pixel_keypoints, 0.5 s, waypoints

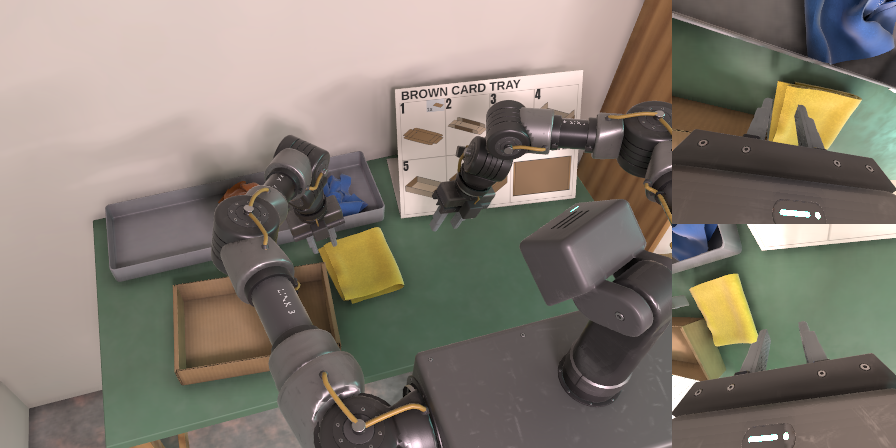R 231 -2 1373, -25 57 78, 92 -11 38, 41. L -27 43 1414, 17 57 81, 93 -36 6, 33. Base. Camera 1203, -2 -61 -79

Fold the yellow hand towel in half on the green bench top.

R631445500 L475494523501530520476545522 B500500500
